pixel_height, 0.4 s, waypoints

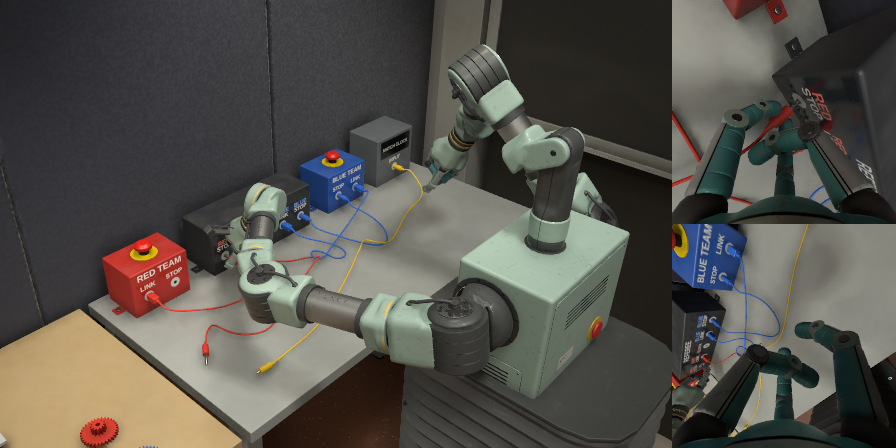R 237 857 1591, -36 87 35, 63 50 -59, 33, tips 0 28 102, 20 11 146, -19 12 147. L -239 976 1419, -40 84 36, -62 -54 57, 21, tips 0 -29 101, 12 -5 147, -12 -5 147. Base. Camera 1027, 0 53 85, 100 -1 0

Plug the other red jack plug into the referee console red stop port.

R428180170500500500499t500500500i499499499m500500500 L229255052500500500485t500500500i488504494m512504494 B500500500
